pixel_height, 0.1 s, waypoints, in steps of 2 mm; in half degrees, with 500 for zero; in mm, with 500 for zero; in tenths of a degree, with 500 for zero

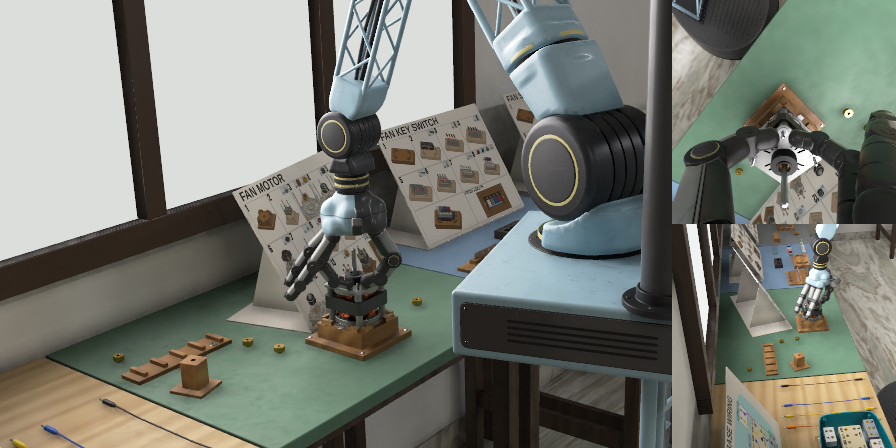R 4 604 1637, 0 100 0, -100 0 0, 10, tips 0 -18 158, 30 115 165, 0 16 160, -30 118 162. Base. Camera 1524, -2 29 96, 100 6 0

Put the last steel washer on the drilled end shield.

R356286460500500500501t500500500i500509492m500500500r500505496 B500500500
